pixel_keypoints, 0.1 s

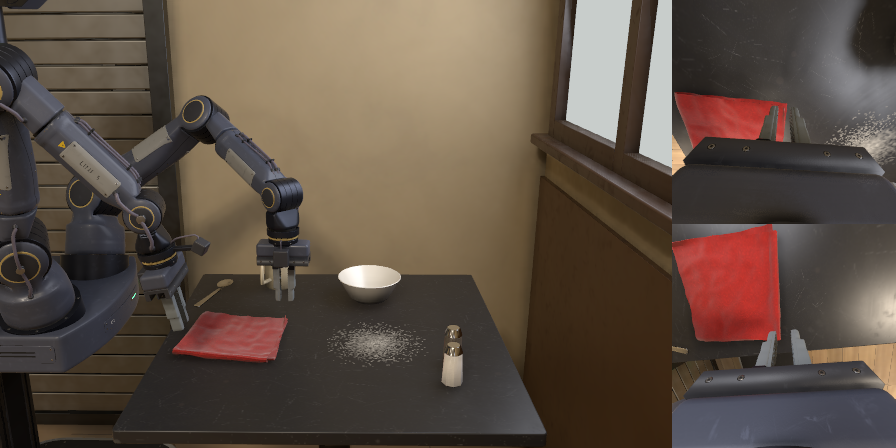R -295 181 1251, 20 91 35, -8 37 -92, 20. L -112 155 1452, 1 97 26, 100 1 -8, 16. Camera 1365, -1 -96 -29

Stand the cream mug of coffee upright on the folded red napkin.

R326557500347634500341650500 L447496522455576517440574518
